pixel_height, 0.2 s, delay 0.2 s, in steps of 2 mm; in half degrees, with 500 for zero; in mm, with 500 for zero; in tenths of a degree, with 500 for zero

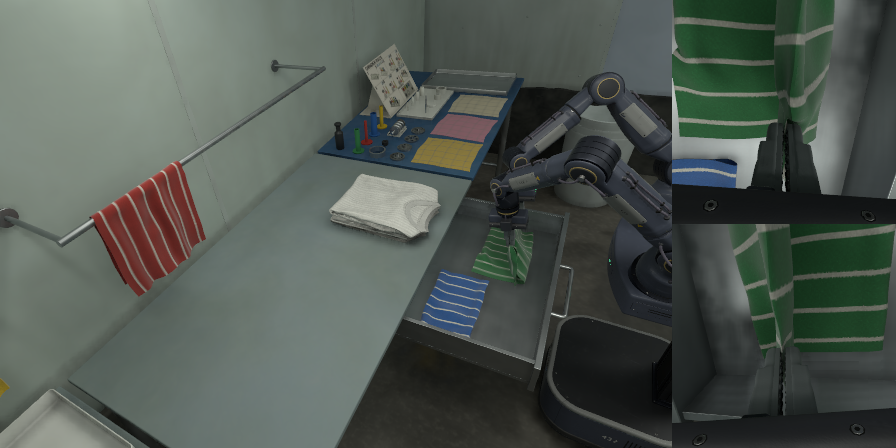R 558 946 1175, 18 98 -10, -85 21 48, 2. L 479 944 1033, 18 98 -10, 85 -20 -48, 2. Base. Camera 1772, -7 61 79, 99 11 0

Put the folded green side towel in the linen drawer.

R508217401496500492502 L498244401495500492498 B500500500
